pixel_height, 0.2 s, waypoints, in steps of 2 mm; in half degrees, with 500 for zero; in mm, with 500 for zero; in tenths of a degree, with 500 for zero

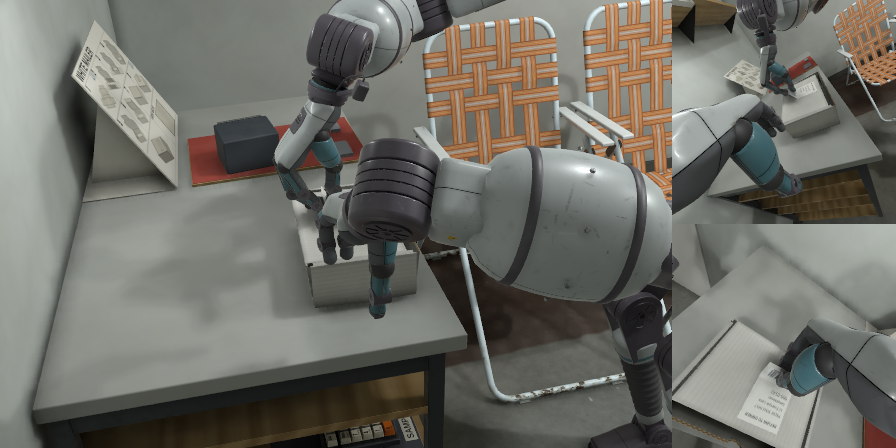R -50 562 1041, 30 95 5, -94 31 -16, 0, tips 22 49 153, 30 65 154, 6 66 154. L -2 527 769, -6 99 16, 39 17 -90, 90, tips 22 -3 153, 30 -113 155, 5 -113 154. Base. Camera 1470, -3 50 86, 100 6 0

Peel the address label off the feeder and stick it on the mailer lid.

R325199454500500500501t501511496i500493497m500496498 L357275471500500500499t500500500i500500500m500500500 B500500500
